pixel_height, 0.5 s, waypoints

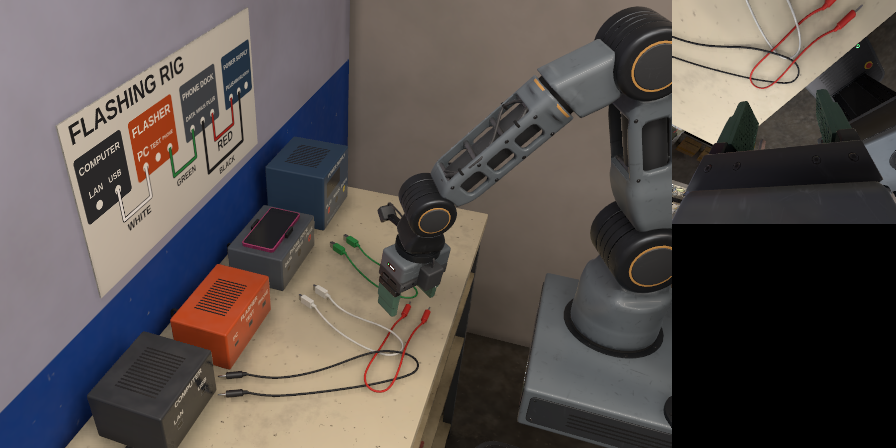R 119 708 826, -8 99 11, 82 0 57, 70. Base. Camera 871, 0 57 82, 100 0 0

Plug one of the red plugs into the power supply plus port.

R408293152503512501489 B500500500
